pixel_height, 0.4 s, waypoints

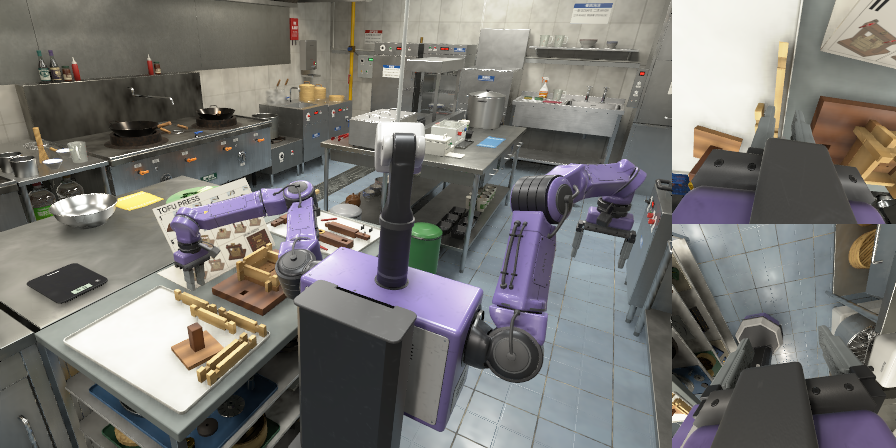R 680 508 939, 0 100 0, 85 0 -52, 94. L -423 718 1106, 0 100 0, 55 0 83, 26. Base. Camera 805, 1 42 91, 100 -2 0

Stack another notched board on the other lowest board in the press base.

R596256298 L193289068500492500500 B500500500
